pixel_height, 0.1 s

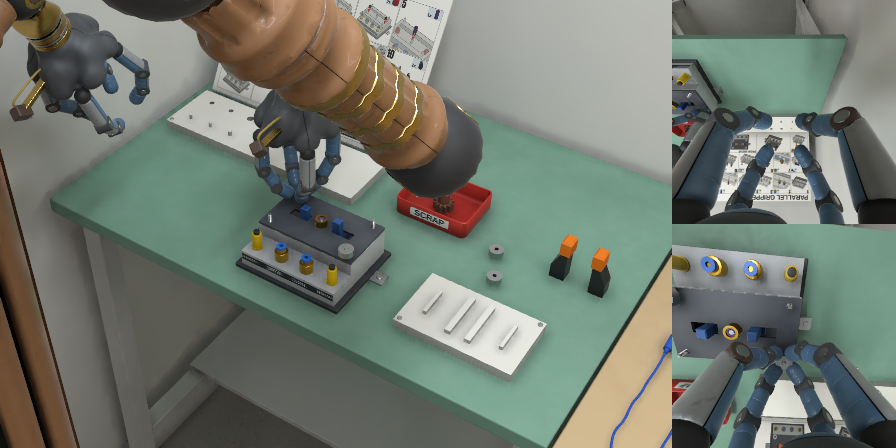R -56 1023 1258, -1 100 0, -28 0 96, 15, tips 0 -17 179, 16 -1 179, 0 18 179, -17 1 179. L -333 881 1280, 26 88 39, -94 33 -12, 50, tips 0 35 179, 35 0 179, 0 -35 179, -34 0 179. Base. Camera 1102, 0 66 75, 100 0 0

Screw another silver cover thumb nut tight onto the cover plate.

R298185079500537499485t500524484i466505476m500465476r535495475 L111102221500500500499t500500499i500500500m500500500r500500500 B500500500
